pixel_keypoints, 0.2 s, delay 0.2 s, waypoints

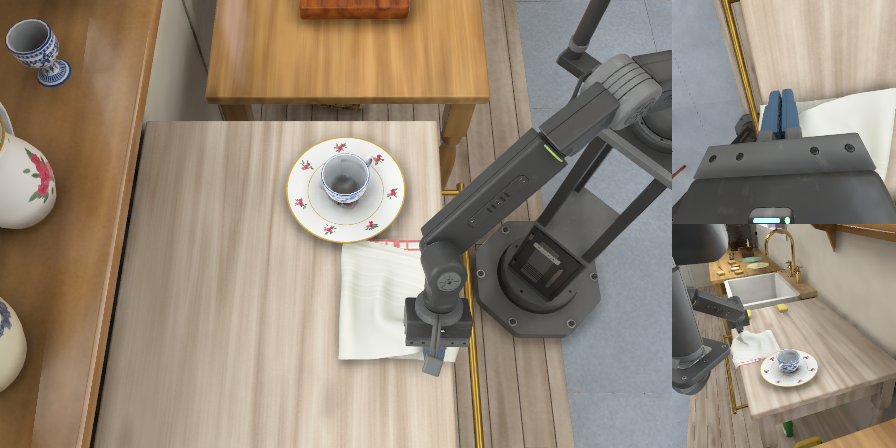R 153 210 984, 0 80 60, -100 -1 2, 2. Camera 1039, -2 -40 -92

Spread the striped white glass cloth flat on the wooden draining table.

R601616515601695514591696514
